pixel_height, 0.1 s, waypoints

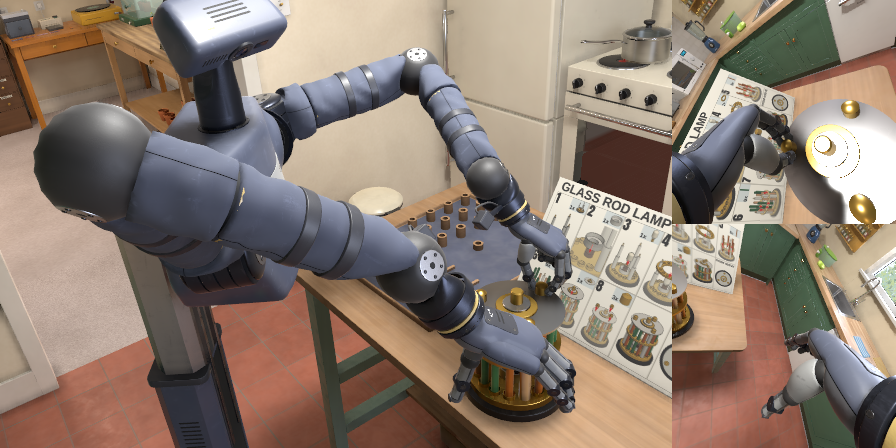R 142 552 541, 0 100 0, 100 0 -3, 96, tips 15 -12 123, 21 106 124, 4 106 125, -13 107 122, -28 104 102. L 299 690 926, 0 100 0, -90 0 44, 12, tips 15 -32 124, 24 -60 125, 6 -58 125, -10 -41 58, -21 -40 53. Base. Camera 892, -5 49 87, 99 11 0

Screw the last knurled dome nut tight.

R506390340 L541283204500510500488t503475490i498512496m499509495r500499499l500500499 B500500499
